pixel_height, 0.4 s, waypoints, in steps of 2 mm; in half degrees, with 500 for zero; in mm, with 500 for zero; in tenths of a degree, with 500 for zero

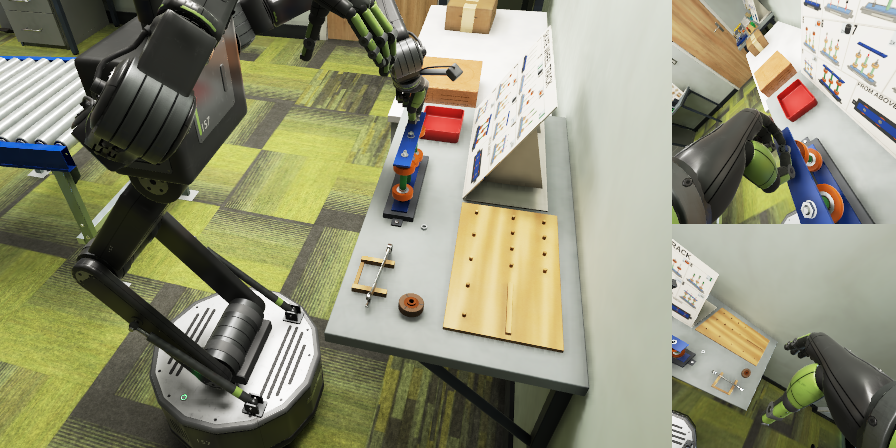R 4 318 707, 0 100 0, 96 0 -27, 96, tips 15 -12 123, 21 106 124, 4 106 125, -13 107 122, -28 104 102. L 167 654 1097, 0 100 0, -32 0 -95, 4, tips 17 -33 107, 18 -60 108, 6 -44 74, -10 -40 66, -21 -40 59. Base. Camera 1599, -2 67 75, 100 3 0

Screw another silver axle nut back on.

R345055641500500500500 L415118472500607500496t501494496i501507495m500500497r500500497l500500498 B500500500
